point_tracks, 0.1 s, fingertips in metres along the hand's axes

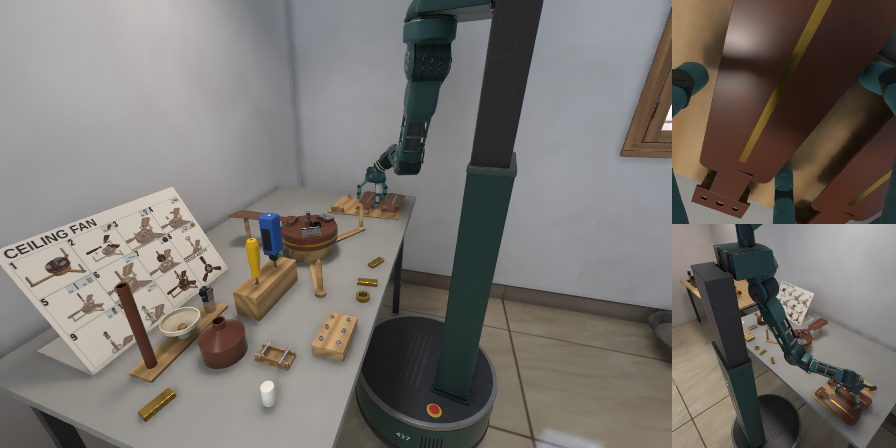R 175 -116 1460, -6 89 45, 92 23 -33, 124, tips 0 -70 152, 60 35 153, -61 35 152. Base. Camera 1249, -3 -91 -41
0: (374.8, 174.4, 1.406)
1: (357.5, 195.7, 1.483)
2: (386.4, 201.8, 1.436)
3 thumb: (0.000, -0.070, 0.152)
4 index: (0.060, 0.035, 0.153)
5 middle: (-0.061, 0.035, 0.152)
base: (0.000, 0.000, 0.000)

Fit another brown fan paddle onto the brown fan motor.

0: (374.8, 174.5, 1.406)
1: (357.9, 195.8, 1.483)
2: (386.1, 201.8, 1.437)
3 thumb: (0.000, -0.066, 0.153)
4 index: (0.058, 0.033, 0.153)
5 middle: (-0.057, 0.033, 0.153)
